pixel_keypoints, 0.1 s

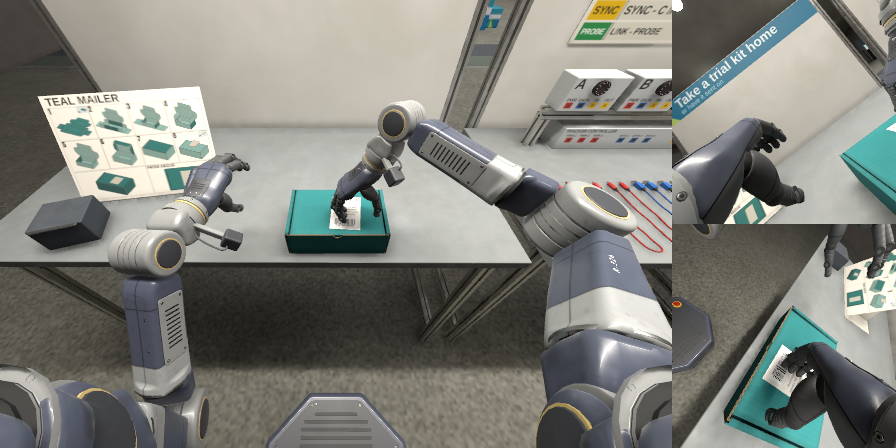R 58 -23 601, 25 64 73, -97 13 22, 65, tips 15 8 125, 21 88 126, 3 87 126, -13 87 122, -27 89 109. L -211 -81 544, 12 -6 99, -13 99 7, 73, tips 15 -2 125, 21 -92 126, 4 -89 126, -12 -87 122, -28 -93 108. Base. Head 0 49. Camera 1400, 0 -66 -75

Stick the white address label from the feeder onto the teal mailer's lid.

R519432496546485496514492494t500500500i500500500m501501500r500499500l500500500 L333419484374473486381395488t500515498i500486498m500483499r500482500l500489495 B500500500 E500500
